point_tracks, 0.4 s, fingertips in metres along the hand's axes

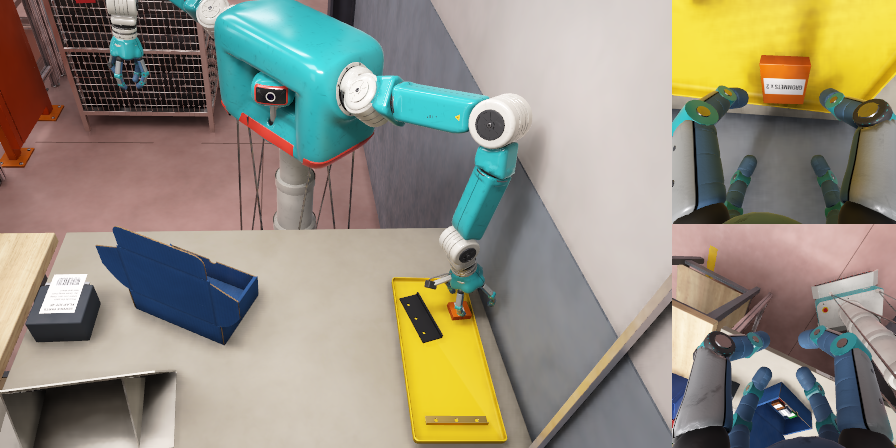R -568 -392 1398, -16 77 62, 96 27 -8, 39, tips 0 -26 123, 27 0 123, 0 26 123, -26 0 123. L 338 181 1271, 31 63 71, -79 -24 56, 85, tips 0 49 123, 49 0 123, 0 -49 123, -49 0 123. Base. Camera 1061, 7 -71 -70
0: (124.6, 37.3, 1.324)
1: (118.8, 78.0, 1.400)
2: (138.6, 83.3, 1.396)
3 thumb: (0.000, -0.026, 0.123)
4 index: (0.027, 0.000, 0.123)
5 middle: (0.000, 0.026, 0.123)
6 ring: (-0.026, 0.000, 0.123)
10: (463.6, 268.0, 1.186)
11: (450.5, 288.7, 1.300)
12: (490.0, 302.1, 1.241)
13 thumb: (0.000, 0.049, 0.123)
14 index: (0.049, 0.000, 0.123)
15 middle: (0.000, -0.049, 0.123)
16 ring: (-0.049, 0.000, 0.123)
base: (0.000, 0.000, 0.000)

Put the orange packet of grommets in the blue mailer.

0: (124.6, 37.3, 1.323)
1: (118.9, 78.0, 1.400)
2: (138.7, 83.3, 1.395)
4 index: (0.026, 0.000, 0.123)
10: (466.5, 277.1, 1.212)
11: (453.7, 296.6, 1.327)
12: (492.3, 310.9, 1.266)
16 ring: (-0.048, 0.000, 0.123)
